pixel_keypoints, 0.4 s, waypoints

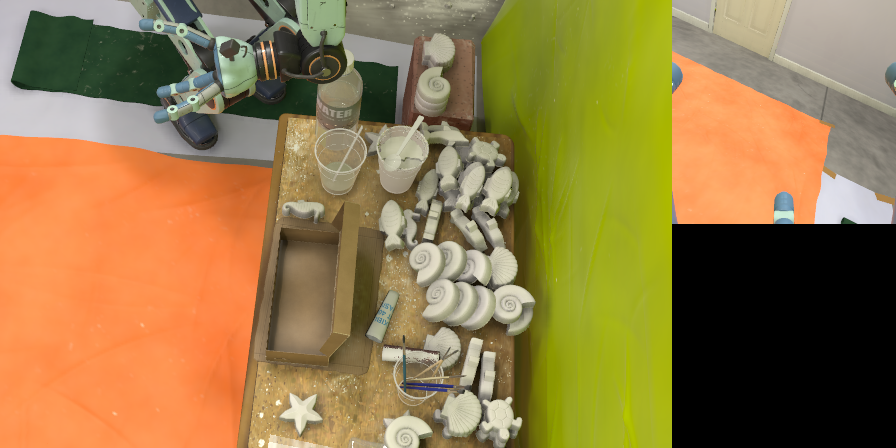R -270 -223 1565, -98 17 -7, -17 -78 60, 142, tips 0 -82 147, 71 41 147, -71 41 147. Camera 1697, 5 -47 -88

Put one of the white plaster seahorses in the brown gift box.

R403261502333336509324237499t500512500i490494500m510494500
